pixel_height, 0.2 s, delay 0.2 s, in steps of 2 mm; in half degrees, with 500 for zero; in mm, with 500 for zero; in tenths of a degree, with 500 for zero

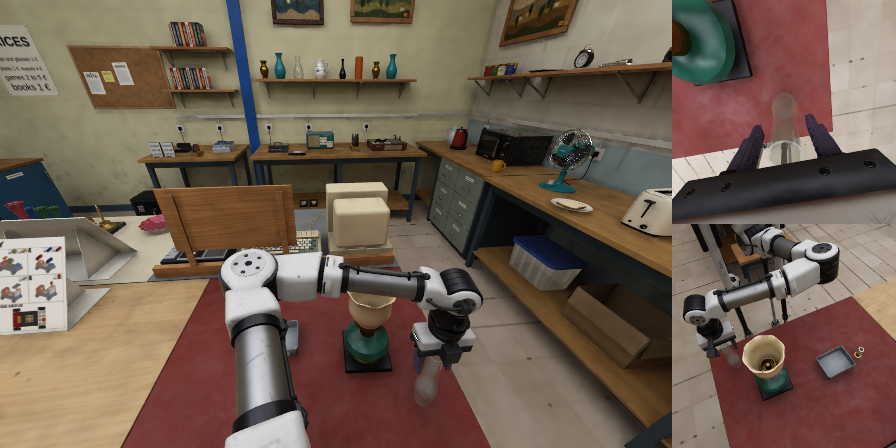R 216 539 318, 0 100 0, 99 0 11, 58. Base. Camera 1498, 0 49 87, 100 0 0

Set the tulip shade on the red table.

R432361485
